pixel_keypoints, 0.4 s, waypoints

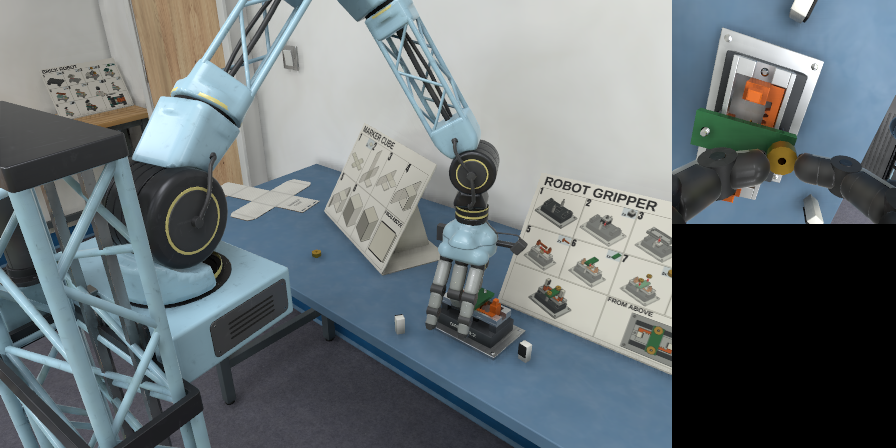R 258 149 1073, 5 91 42, -54 38 -75, 17, tips 0 -23 158, 30 95 177, 0 18 161, -30 99 175. Base. Camera 717, -6 -89 -44

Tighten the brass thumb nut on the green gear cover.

R633532500633610490623611513t500510495i500500500m500483491r500500500 B500500500
